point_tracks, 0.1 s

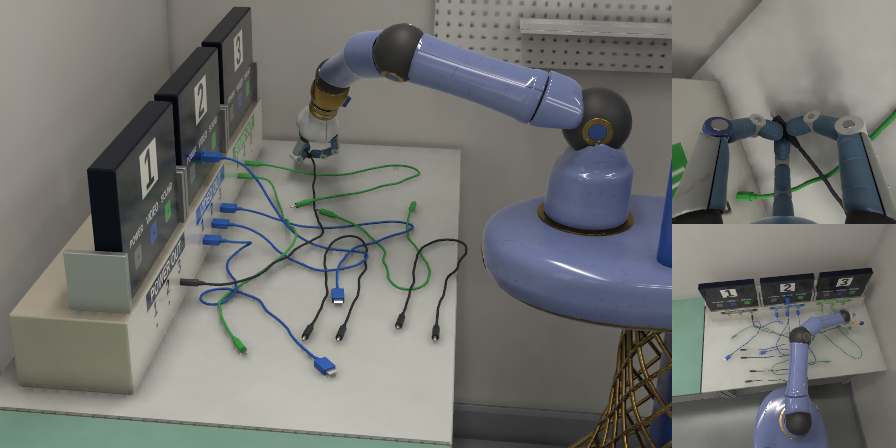R -63 -149 2241, -24 56 79, 37 81 -46, 8, tips 0 -10 129, 12 5 132, -12 4 131. Base. Camera 1645, 1 -91 -42
0: (318.5, 118.2, 2.146)
1: (303.7, 149.0, 2.248)
2: (308.2, 159.0, 2.235)
3: (0.000, -0.010, 0.129)
4: (0.012, 0.005, 0.132)
5: (-0.012, 0.004, 0.131)
base: (0.000, 0.000, 0.000)

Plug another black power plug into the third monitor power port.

0: (318.3, 118.0, 2.145)
1: (304.1, 150.3, 2.245)
2: (307.4, 157.5, 2.235)
3: (0.000, -0.007, 0.129)
4: (-0.002, 0.000, 0.122)
5: (0.001, 0.001, 0.122)
